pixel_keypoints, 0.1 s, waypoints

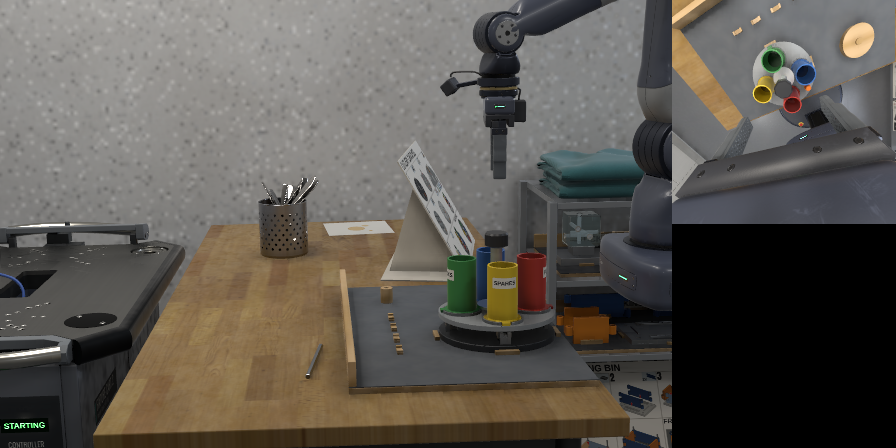R 275 -96 1675, 3 98 18, 12 -18 98, 100. Base. Camera 534, -3 -98 -19

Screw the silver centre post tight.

R660305500662419500658405500 B500500500
